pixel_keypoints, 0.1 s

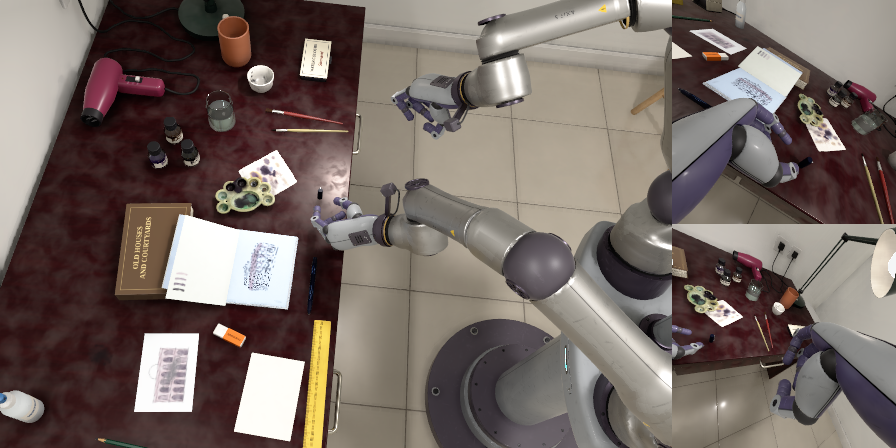R 164 -196 1142, -7 47 88, -69 -66 30, 6, tips 17 31 113, 25 71 114, 5 36 99, -11 30 88. L -16 -34 1225, -35 -45 82, 85 -52 8, 11, tips 16 -28 137, 24 -74 138, 5 -37 98, -11 -31 88. Camera 1121, 7 -45 -89

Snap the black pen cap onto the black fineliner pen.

R593291500585358500576346500t500499500i500500499m500500500r500499499 L512514502497470502487479502t500500500i499500500m500500500r500500500
